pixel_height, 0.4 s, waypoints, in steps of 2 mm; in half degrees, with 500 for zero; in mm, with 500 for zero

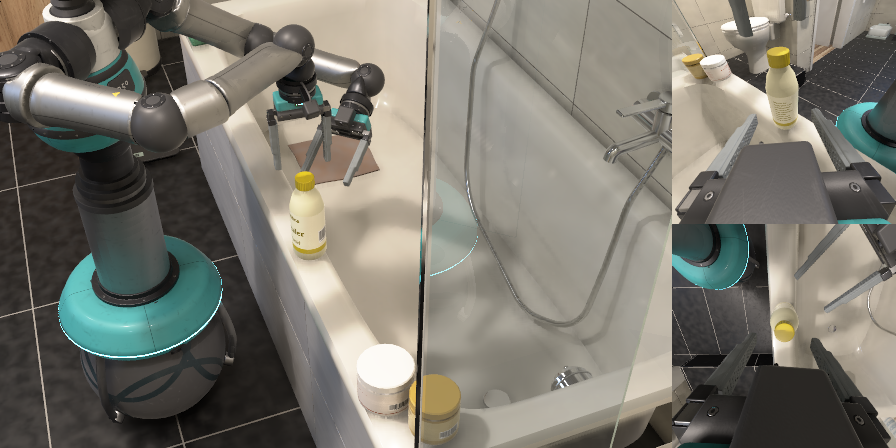R -97 933 1303, 0 100 0, 97 0 24, 80. L -59 1034 1387, -38 42 -82, -91 -1 42, 80. Camera 1727, -3 64 77, 100 4 0

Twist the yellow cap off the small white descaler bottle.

R302158397500521500500 L326175345500500500500
